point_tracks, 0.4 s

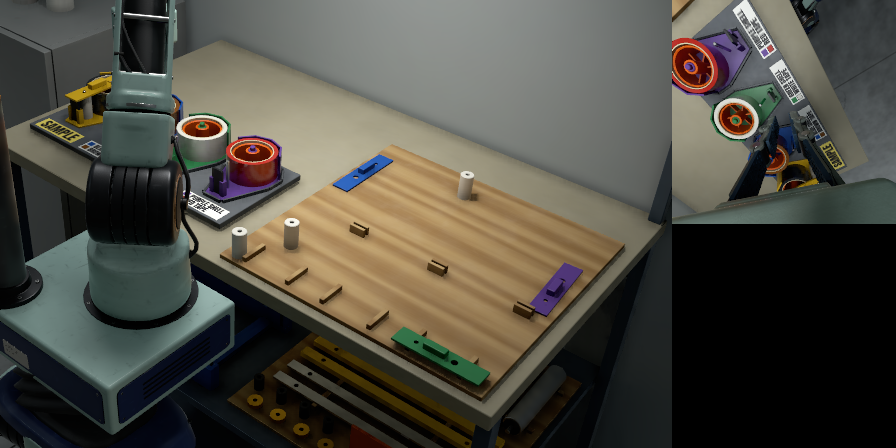R -336 -213 1708, -7 82 57, -82 28 -50, 21. Base. Camera 954, 7 -82 -57
0: (144.4, 41.3, 1.639)
1: (157.6, 101.2, 1.718)
2: (136.4, 106.1, 1.697)
base: (0.000, 0.000, 0.000)

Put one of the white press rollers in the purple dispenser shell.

0: (190.1, 63.5, 1.582)
1: (205.8, 127.0, 1.654)
2: (176.9, 128.0, 1.645)
